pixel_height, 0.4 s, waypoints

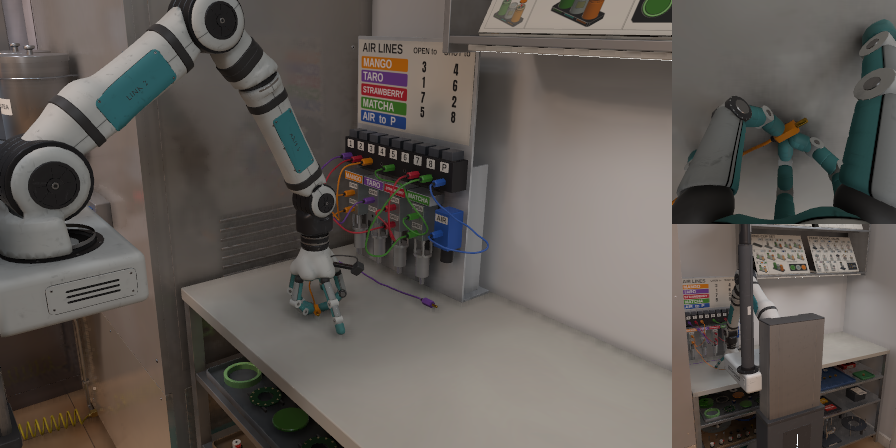R -45 593 1172, 0 100 -1, -98 0 -17, 11, tips 0 -13 131, 107 -35 134, 7 12 131, -6 12 132, -107 -35 134. Base. Camera 594, 0 32 95, 100 0 0

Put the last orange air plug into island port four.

R309304013500508500489t500517485i490503507m492484487r508484486l509503507 B500500500
